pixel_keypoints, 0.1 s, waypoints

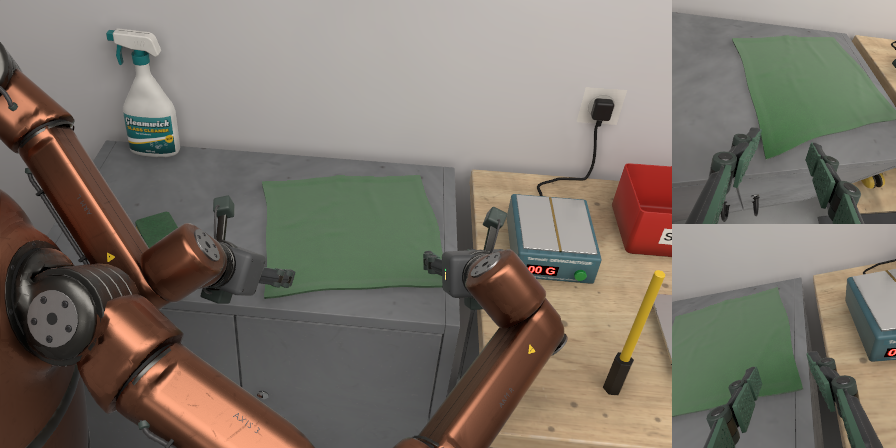R 190 57 1207, -9 -8 99, 100 -4 8, 60. L -111 74 1175, 29 10 95, 91 29 -31, 59. Camera 897, 2 -77 -64

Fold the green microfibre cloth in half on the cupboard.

R623578532591562530621561528 L406566541449578541422565533
